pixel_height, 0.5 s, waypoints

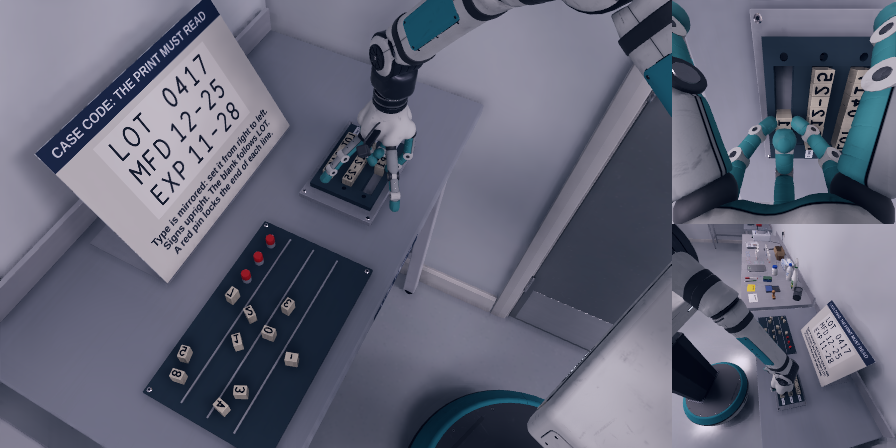R 89 813 674, -4 100 -8, -15 7 99, 88, tips 0 -119 127, 112 -36 129, 10 13 147, 13 -17 94, -15 -6 147. Base. Camera 849, 0 83 55, 100 0 0

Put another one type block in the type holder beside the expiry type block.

R379163036500500500506t500500500i500500500m504506500r500500501l494498500 B500500500
